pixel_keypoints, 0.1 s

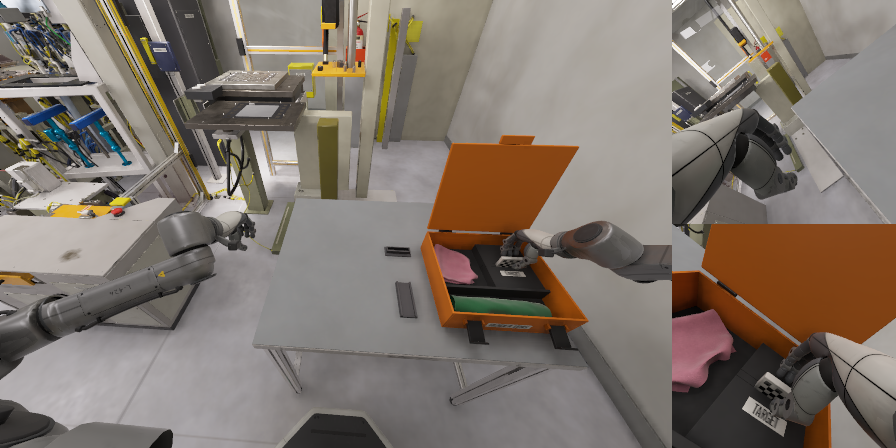R 542 107 691, -2 71 71, 2 -71 71, 33, tips 14 25 134, 25 75 136, 7 75 135, -12 74 131. L -271 50 681, 2 58 81, -13 81 -57, 27, tips 15 -29 134, 25 -72 135, 6 -72 135, -11 -72 132. Base. Camera 1450, 0 -71 -70

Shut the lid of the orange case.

R698511500679563495668538504t500499500i500501500m500501500r500502500 L395487500407535496414511504t500500500i500500500m500500500r500501500 B500500500
